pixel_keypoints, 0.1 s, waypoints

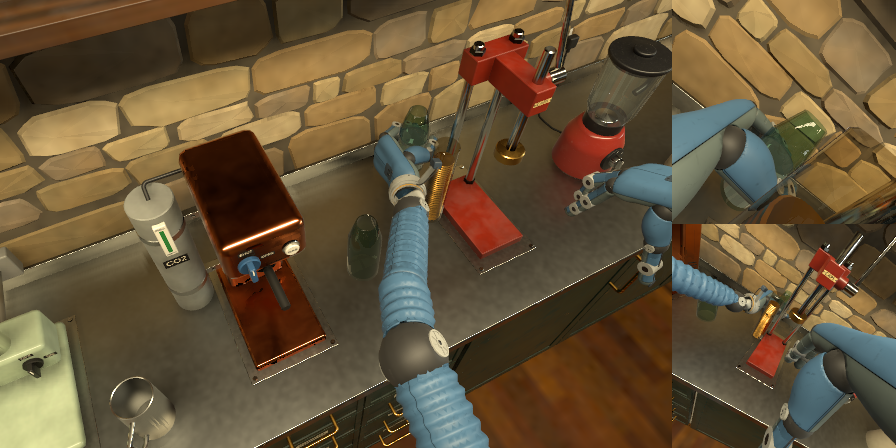R 536 29 941, 0 59 81, -45 -72 53, 154, tips 26 -17 196, 37 167 198, 7 168 200, -22 168 194. L 231 -242 1323, 60 -46 65, 78 50 -37, 34, tips 26 -42 197, 37 -103 199, 7 -101 199, -22 -112 193. Camera 1048, 0 -59 -81

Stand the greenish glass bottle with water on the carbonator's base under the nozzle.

R803463500807572500740474500t500500500 L552386450577363462563355456t503480496i500511497m500505498r500503500
